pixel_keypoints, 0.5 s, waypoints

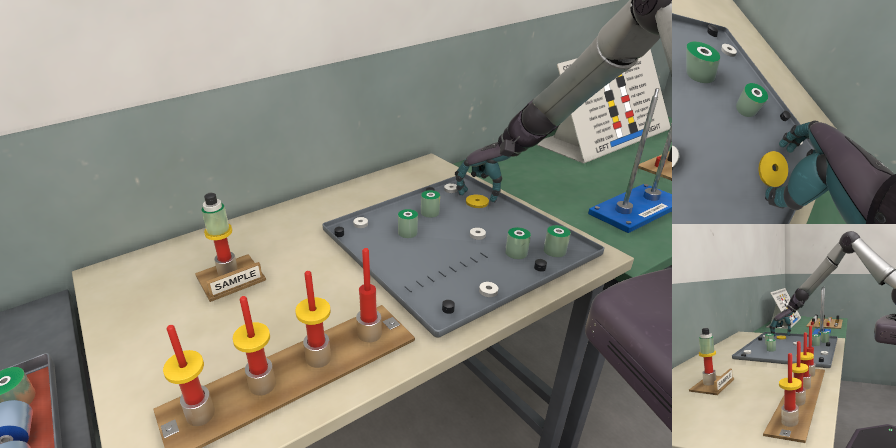R 342 -76 1189, 7 84 54, -79 -29 54, 61, tips 15 9 125, 24 85 126, 6 85 125, -10 40 66, -21 40 60. Base. Camera 628, -7 -84 -53

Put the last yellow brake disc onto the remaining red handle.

R645392506657467505623453508t500499500i500500500m500500500r500500499l500500500 B500500500
